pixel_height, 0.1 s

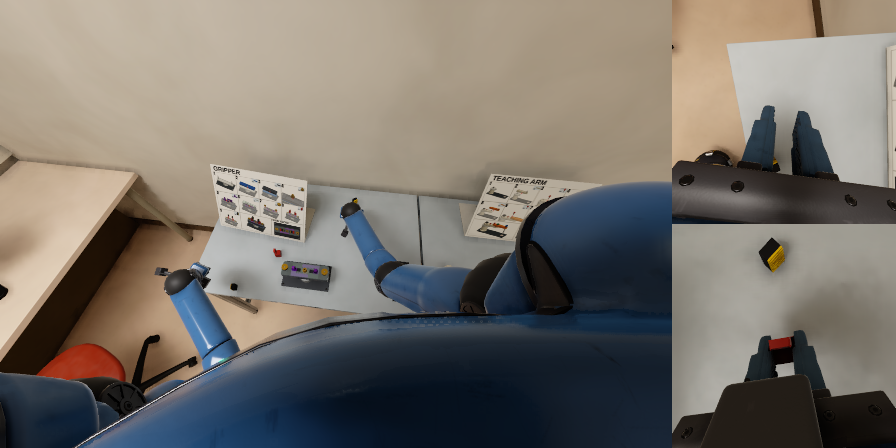R 76 892 558, 9 87 49, 98 0 -18, 21. L -500 821 248, -31 88 36, 44 -20 87, 21. Base. Head -16 60. Camera 948, 0 87 50, 100 0 0

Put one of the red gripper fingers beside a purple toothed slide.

R350214086497494501479 L201275127 B500500500
